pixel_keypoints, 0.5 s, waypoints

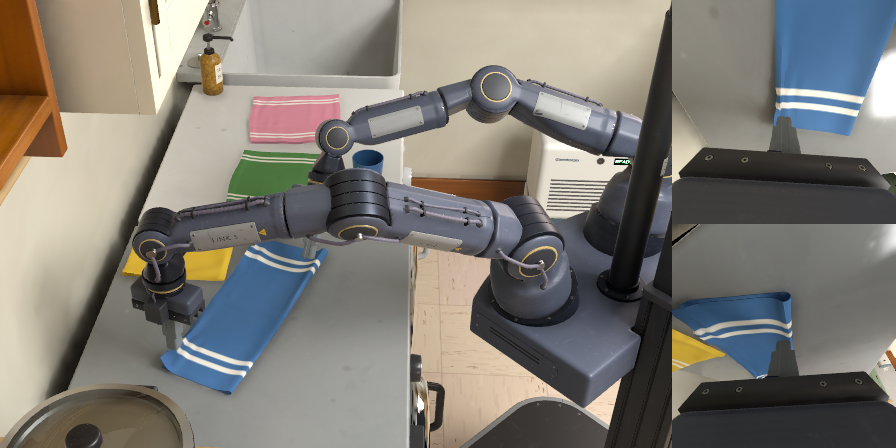R -51 53 1719, -22 97 10, 92 24 -32, 0. L -273 197 1524, 0 81 59, 92 23 -32, 0. Camera 1117, -1 -80 -60

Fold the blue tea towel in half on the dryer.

R487464507470552507479556507 L327616513341697512330692512
